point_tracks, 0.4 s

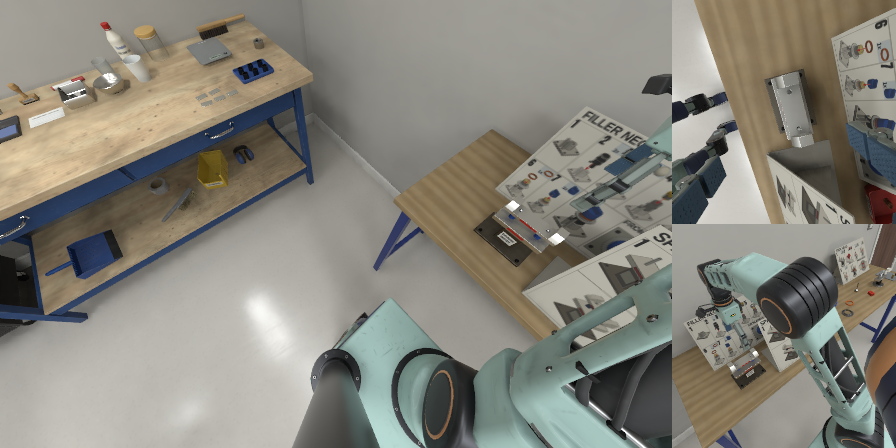R 528 -73 456, 0 45 89, 79 -55 27, 133. Base. Head 49 63. Camera 670, 0 -45 -89
0: (673.2, 141.6, 0.349)
1: (575.0, 206.9, 0.436)
2: (611.3, 169.0, 0.477)
base: (0.000, 0.000, 0.000)
head: (0.849, 1.100)

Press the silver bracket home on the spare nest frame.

0: (701.4, 129.1, 0.314)
1: (587.9, 203.6, 0.399)
2: (626.6, 162.0, 0.443)
